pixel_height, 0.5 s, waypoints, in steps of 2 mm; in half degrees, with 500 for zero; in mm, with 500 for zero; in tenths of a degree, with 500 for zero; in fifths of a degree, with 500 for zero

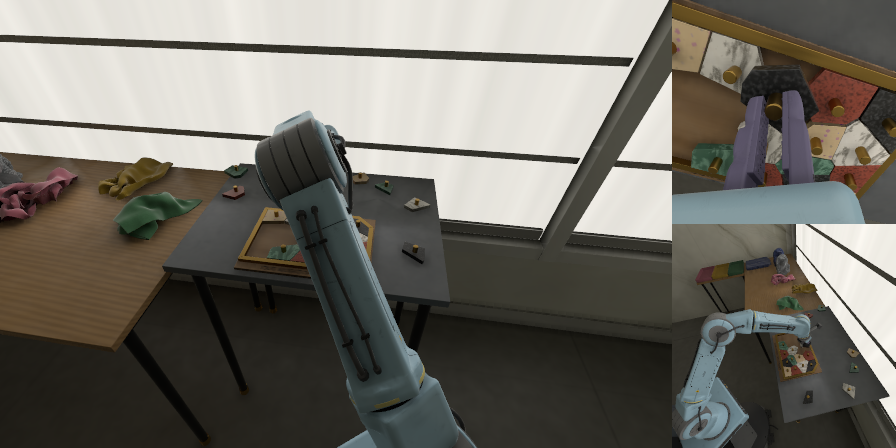R -55 521 721, -10 96 26, 94 0 35, 12. Base. Head -27 40. Camera 1446, 0 64 77, 100 0 0

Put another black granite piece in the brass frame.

R317218447499502500495 B500500500
